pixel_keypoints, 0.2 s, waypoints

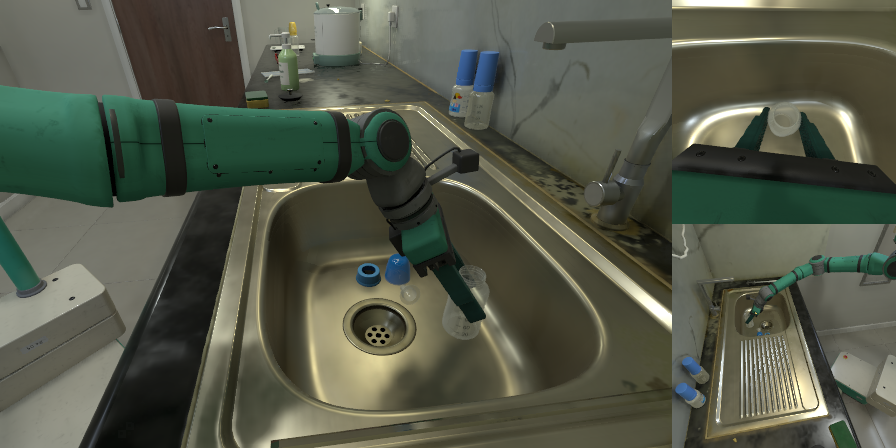R 196 107 520, 57 72 39, -12 54 -83, 53. Camera 441, -2 -84 -54

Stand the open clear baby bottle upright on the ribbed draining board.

R592462447627538447636581458
